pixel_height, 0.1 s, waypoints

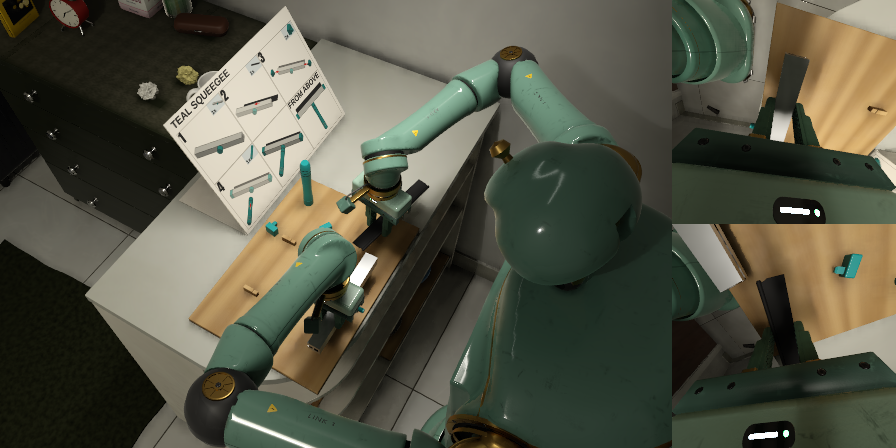R 64 1014 707, -1 100 0, -75 0 66, 29. L -33 1003 497, 0 100 0, -86 0 51, 25. Base. Camera 1090, -2 82 57, 100 2 0

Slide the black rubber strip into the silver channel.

R387228076500500499471 L330316086500500500475 B500500500
